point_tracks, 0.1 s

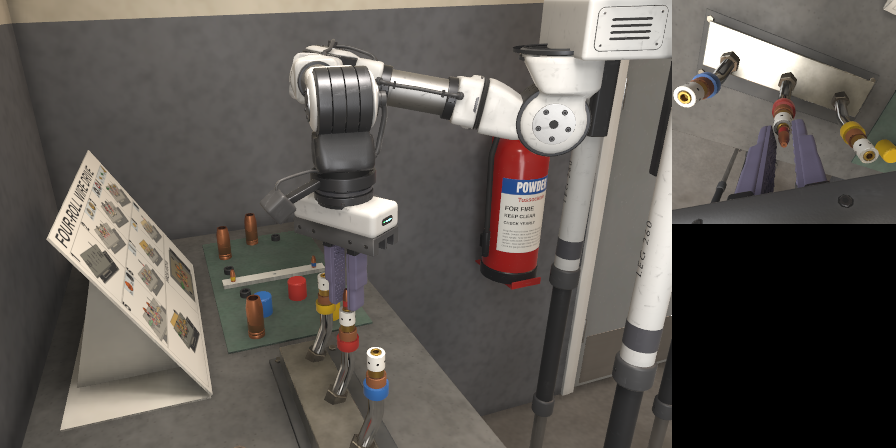R 12 82 626, 3 92 38, -78 -22 59, 16. Base. Camera 494, -3 -92 -38
0: (342.8, 196.7, 0.580)
1: (358.0, 298.6, 0.615)
2: (333.4, 289.3, 0.636)
base: (0.000, 0.000, 0.000)

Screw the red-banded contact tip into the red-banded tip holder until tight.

0: (343.0, 196.8, 0.580)
1: (360.9, 295.1, 0.622)
2: (330.3, 292.8, 0.629)
